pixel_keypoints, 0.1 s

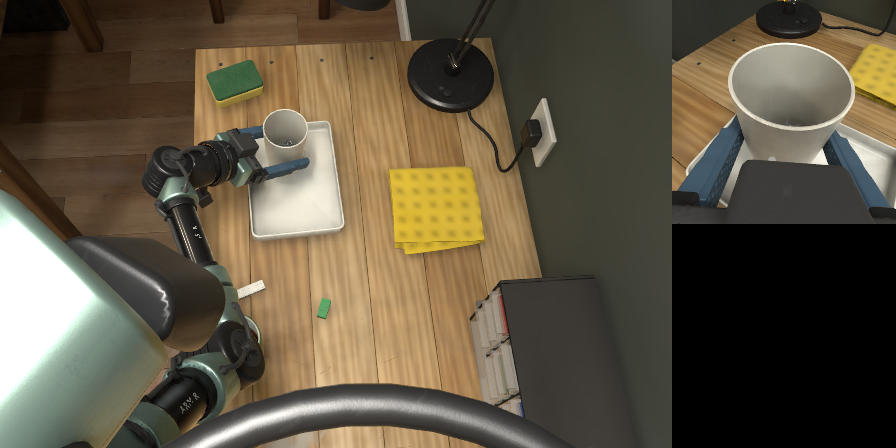R -79 -131 1081, 67 -24 71, 57 78 -27, 66. Camera 1027, 3 -40 -91

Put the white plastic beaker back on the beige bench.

R397397497439356497462409502
